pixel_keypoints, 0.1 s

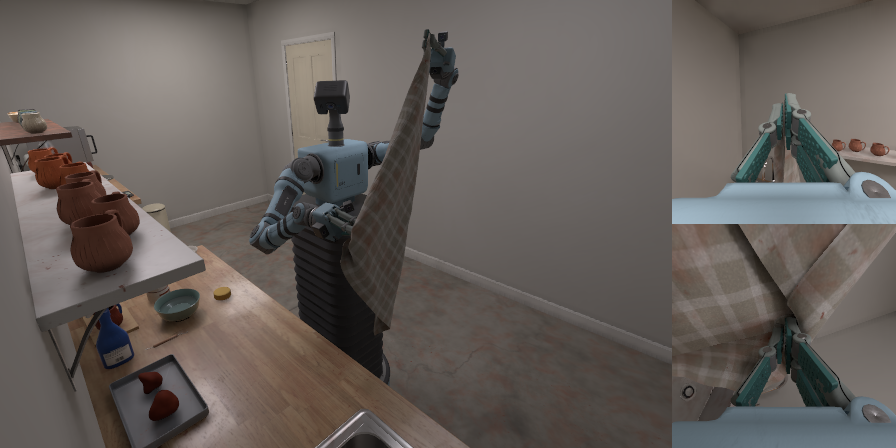R 59 17 807, 61 19 -77, -36 -80 -48, 2. L 241 -472 921, -46 -2 -89, -88 -16 45, 2. Camera 1678, -4 -92 -39

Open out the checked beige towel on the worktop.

R493496500525514498523506502 L601255500590226498595225502
